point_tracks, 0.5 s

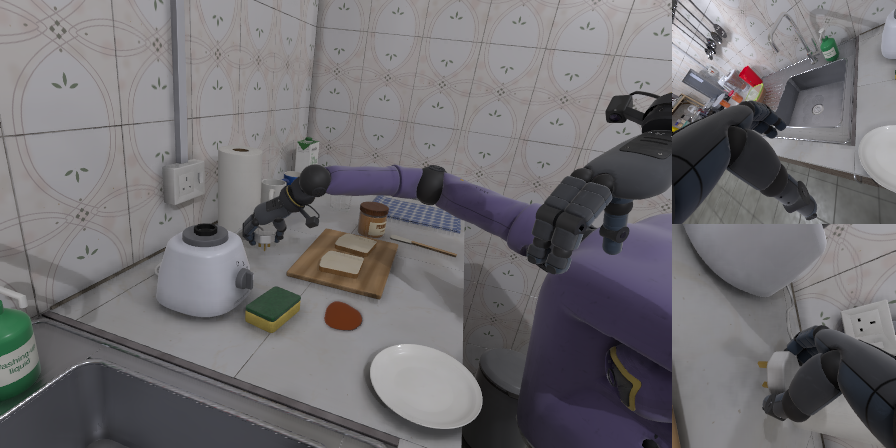R -172 34 925, -20 68 71, -97 -2 -25, 41, tips 17 13 106, 26 69 106, 7 69 106. L 232 22 356, -11 93 36, 89 -7 46, 83, tips 17 11 104, 26 -92 107, 7 -92 107. Camera 436, 12 -92 -36
0: (267.7, 201.6, 0.840)
1: (276.8, 237.1, 0.932)
2: (251.5, 236.7, 0.917)
3: (0.017, 0.013, 0.106)
4: (0.026, 0.069, 0.106)
5: (0.007, 0.069, 0.106)
10: (633.7, 115.6, 0.313)
11: (612.8, 241.9, 0.380)
12: (548.4, 252.7, 0.333)
13: (0.017, 0.011, 0.104)
14: (0.026, -0.092, 0.107)
15: (0.007, -0.092, 0.107)

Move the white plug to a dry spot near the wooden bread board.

0: (277.3, 197.9, 0.872)
1: (277.0, 232.1, 0.962)
2: (259.3, 233.5, 0.942)
3: (0.018, 0.031, 0.102)
4: (0.026, 0.057, 0.103)
5: (0.007, 0.063, 0.105)
10: (634.2, 115.6, 0.313)
11: (612.9, 242.0, 0.380)
12: (548.6, 252.7, 0.333)
